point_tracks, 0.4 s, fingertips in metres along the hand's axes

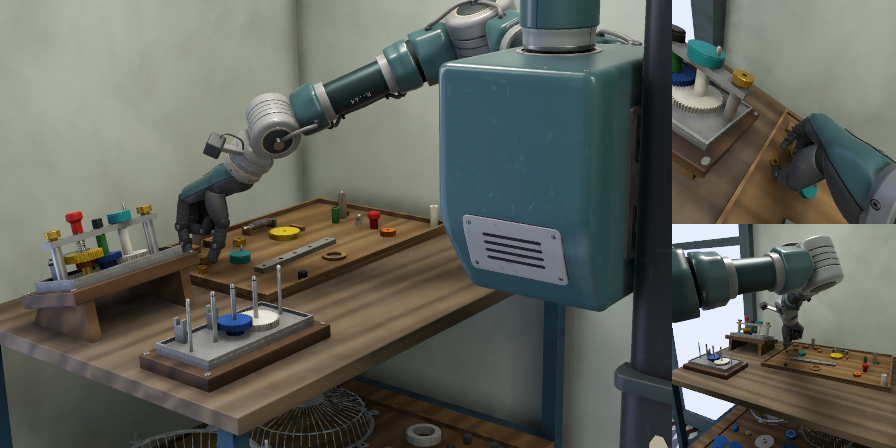R -197 40 1637, -8 98 17, -82 -16 55, 16, tips 15 25 124, 15 69 125, 6 44 74, -10 40 66, -22 39 59. Camera 518, -3 -96 -27
0: (204.8, 168.7, 1.617)
1: (209.3, 252.2, 1.627)
2: (190.8, 248.0, 1.647)
3 thumb: (0.015, 0.025, 0.124)
4 index: (0.015, 0.069, 0.125)
5 middle: (0.006, 0.044, 0.074)
6 ring: (-0.010, 0.040, 0.066)
7 little: (-0.022, 0.039, 0.059)

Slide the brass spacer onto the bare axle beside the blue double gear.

0: (206.0, 173.5, 1.618)
1: (209.7, 256.7, 1.629)
2: (193.0, 252.9, 1.647)
3 thumb: (0.015, 0.029, 0.124)
4 index: (0.016, 0.065, 0.125)
7 little: (-0.021, 0.039, 0.059)
